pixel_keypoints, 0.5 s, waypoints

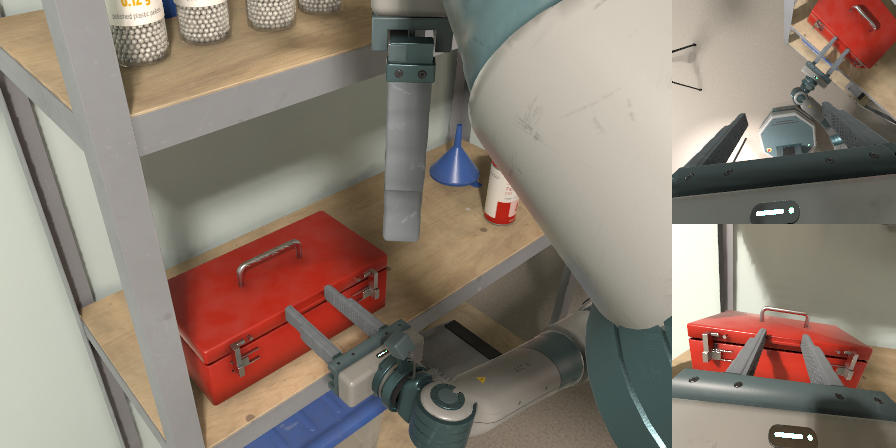R -34 120 906, -62 -44 64, 78 -37 50, 60. L 52 -40 479, 2 82 58, 10 -58 81, 128. Camera 1336, -1 -82 -58

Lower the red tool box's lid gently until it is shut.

R529693504455640505495607502 L574189500566357500564503500
